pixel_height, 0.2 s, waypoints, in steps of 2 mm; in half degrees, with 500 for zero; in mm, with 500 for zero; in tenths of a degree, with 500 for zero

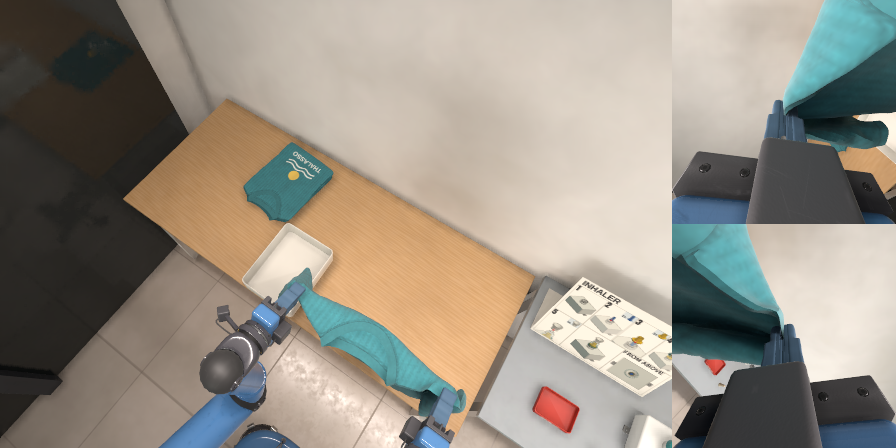R 210 833 13, 53 38 76, 22 -93 31, 3. L -88 833 224, 54 37 76, -21 93 -31, 3. Base. Camera 2388, 0 91 42, 100 0 0

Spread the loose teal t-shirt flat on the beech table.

R446397777500500500497 L296290777500500500498 B500500500
